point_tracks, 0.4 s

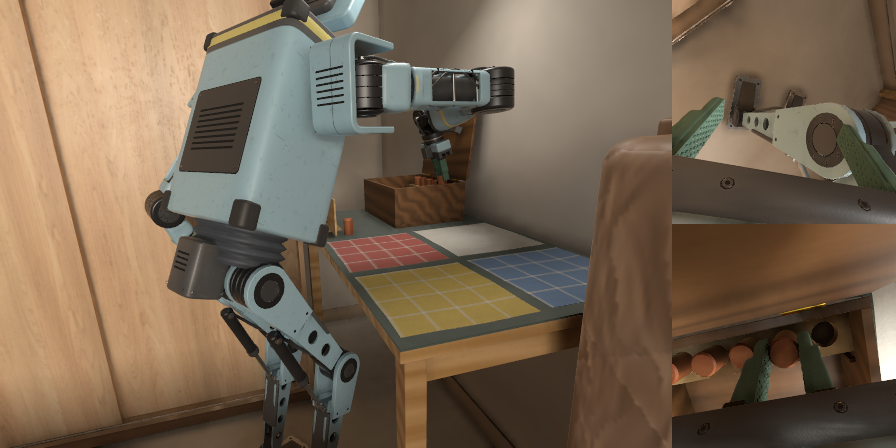R 360 -160 1191, 32 90 30, 24 22 -94, 26. L -248 336 1230, 53 84 10, 70 -37 -62, 110. Base. Camera 1073, -6 -97 -24
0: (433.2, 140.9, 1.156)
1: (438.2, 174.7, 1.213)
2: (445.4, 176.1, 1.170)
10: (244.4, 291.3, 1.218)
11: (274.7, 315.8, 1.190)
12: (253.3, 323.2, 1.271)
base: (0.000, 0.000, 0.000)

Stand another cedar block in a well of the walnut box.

0: (432.7, 145.6, 1.159)
1: (438.5, 179.3, 1.212)
2: (444.1, 180.4, 1.178)
10: (244.5, 291.3, 1.218)
11: (274.8, 315.8, 1.190)
12: (253.4, 323.1, 1.271)
